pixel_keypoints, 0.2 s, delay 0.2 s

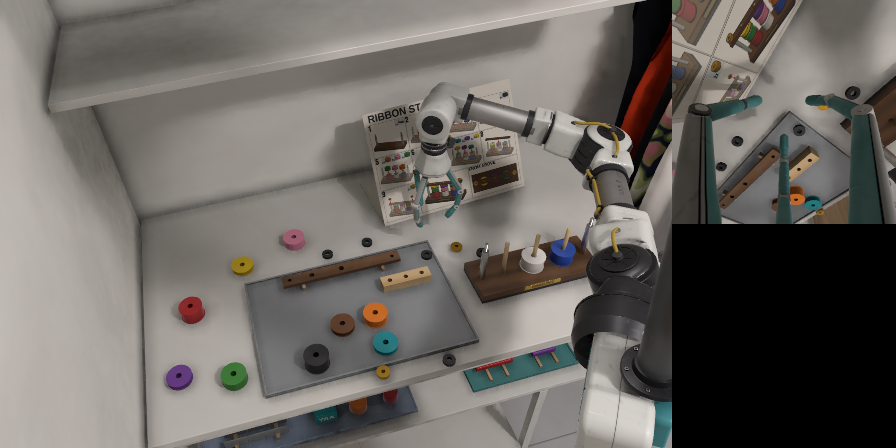R 237 -28 1512, 6 71 70, 40 62 -67, 75, tips 0 -44 200, 38 22 200, -38 22 199. Base. Camera 1133, -7 -71 -70

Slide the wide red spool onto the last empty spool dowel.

R594428500583465500602499500t500500500i500500500m500500501 B526498607
